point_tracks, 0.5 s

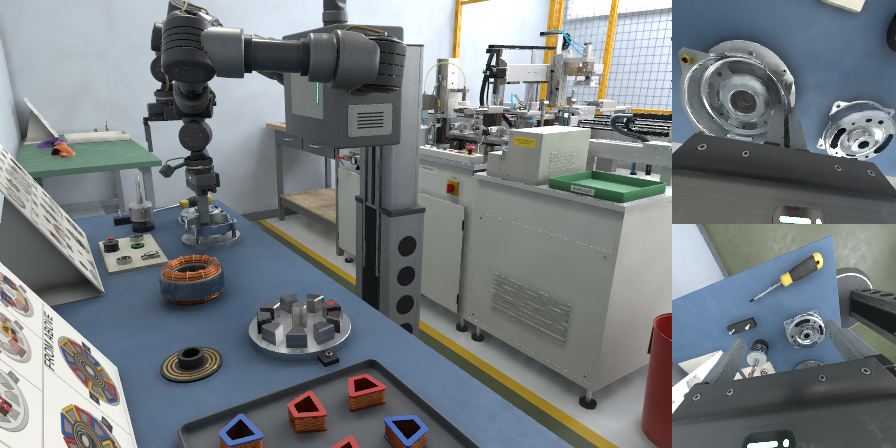R -466 -223 1372, 1 95 30, 91 -13 40, 110. L -337 -16 1226, 1 95 30, -51 -25 82, 4. Base. Camera 390, -1 -95 -30
0: (167.2, 101.9, 1.336)
1: (147.8, 146.7, 1.346)
2: (195.2, 143.6, 1.398)
10: (198.4, 170.2, 1.190)
11: (201.6, 215.5, 1.236)
12: (204.2, 217.7, 1.216)
base: (0.000, 0.000, 0.000)

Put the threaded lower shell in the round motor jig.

0: (167.1, 101.9, 1.336)
1: (147.7, 146.7, 1.346)
2: (195.2, 143.6, 1.398)
10: (198.4, 170.2, 1.190)
11: (200.0, 214.2, 1.248)
12: (205.8, 219.2, 1.204)
